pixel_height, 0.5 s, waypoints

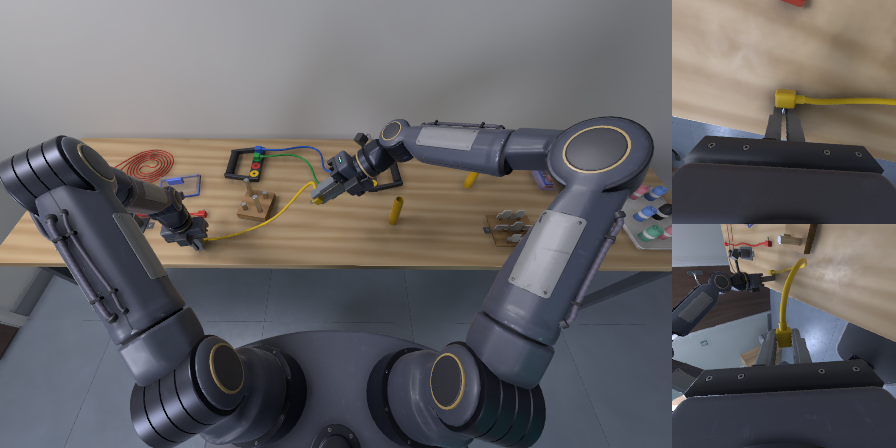R -39 528 426, -77 62 -15, 61 78 12, 21. L -430 770 421, 0 100 -1, 99 0 17, 6. Base. Camera 785, 0 84 55, 100 0 0

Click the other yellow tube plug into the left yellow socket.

R332195259533471479480 L179222143500501500494 B500500500
